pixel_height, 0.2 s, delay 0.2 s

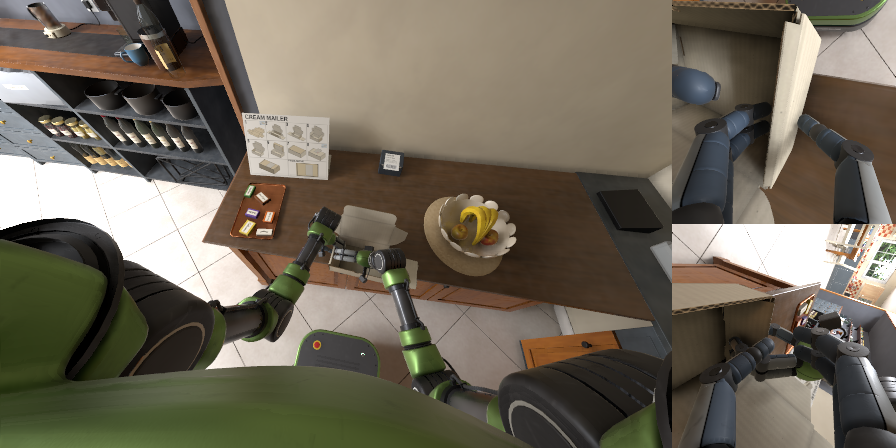R 16 813 345, -83 46 32, -54 -82 -21, 21, tips 0 -20 146, 12 18 147, -12 18 146. L 0 892 399, 41 91 -9, -90 42 15, 29, tips 0 24 145, 12 -22 147, -12 -22 147. Base. Camera 924, 0 86 51, 100 0 0

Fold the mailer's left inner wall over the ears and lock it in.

R331254103501505506499i500500500m500500500 L335249035498500490498t500499501i500500500m500502499 B500500500
